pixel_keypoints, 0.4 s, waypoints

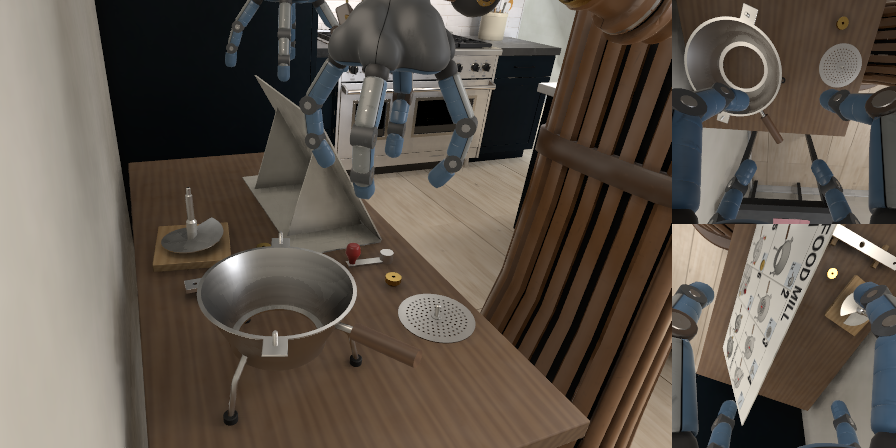R -95 -319 954, -5 88 47, -100 -3 -5, 195, tips 0 -110 179, 109 0 179, 0 109 179, -109 0 179. L 52 -72 561, -5 88 47, 32 -43 84, 113, tips 0 67 179, 65 0 179, 0 -65 179, -65 0 179. Camera 508, 6 -88 -47

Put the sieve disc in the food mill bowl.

R451156500 L588287618603413575543448642t500498500i499500500m500501500r501500500
